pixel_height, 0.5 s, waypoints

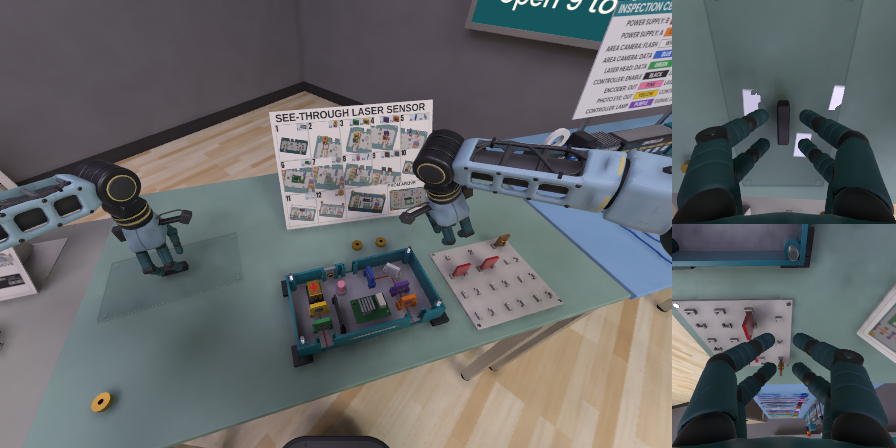R 251 440 389, 39 91 11, -27 0 96, 18, tips 19 -17 131, 19 17 131, -19 17 131, -19 -16 131. L -380 498 351, 0 100 0, 34 0 -94, 32, tips 18 24 131, 19 -24 131, -19 -24 131, -19 24 131. Base. Head 0 47. Camera 549, 0 73 68, 100 0 0

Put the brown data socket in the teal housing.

R513223091501501498501t500501500i500500500m500499501r500500500 L169259051500500500501i500500500m500500500r500500500 B500500500 E500500
